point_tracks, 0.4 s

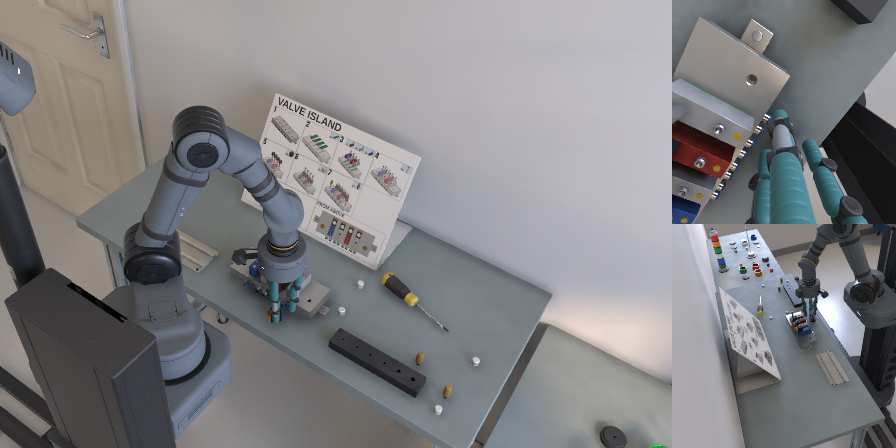R -125 187 1506, -8 72 69, 67 55 -49, 38. Base. Camera 2087, 7 -72 -69
0: (280.4, 270.6, 1.422)
1: (271.1, 298.5, 1.520)
2: (287.6, 314.4, 1.491)
base: (0.000, 0.000, 0.000)

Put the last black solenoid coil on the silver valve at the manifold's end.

0: (280.3, 270.6, 1.422)
1: (273.7, 301.0, 1.515)
2: (284.8, 311.7, 1.496)
